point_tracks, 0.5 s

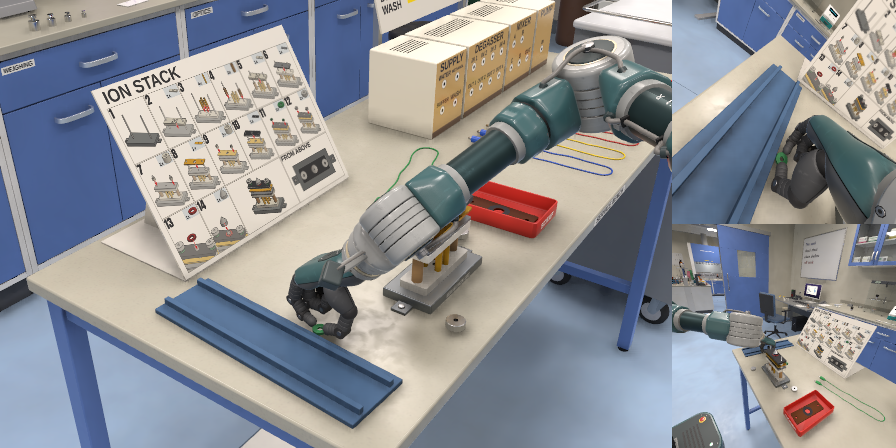R -20 142 1017, -1 87 50, -78 -32 54, 6, tips 18 31 107, 18 60 108, 6 44 69, -10 40 62, -21 40 56. Base. Camera 636, 0 -87 -50
0: (319.9, 253.3, 0.957)
1: (327.1, 333.0, 1.010)
2: (312.4, 325.4, 1.024)
3: (0.018, 0.031, 0.107)
4: (0.018, 0.060, 0.108)
5: (0.006, 0.044, 0.069)
6: (-0.010, 0.040, 0.062)
7: (-0.021, 0.040, 0.056)
base: (0.000, 0.000, 0.000)

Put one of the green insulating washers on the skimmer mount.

0: (319.9, 244.4, 0.950)
1: (326.0, 324.4, 1.004)
2: (313.5, 318.1, 1.016)
3: (0.018, 0.034, 0.105)
4: (0.018, 0.056, 0.107)
5: (0.006, 0.044, 0.068)
6: (-0.010, 0.041, 0.060)
7: (-0.021, 0.041, 0.054)
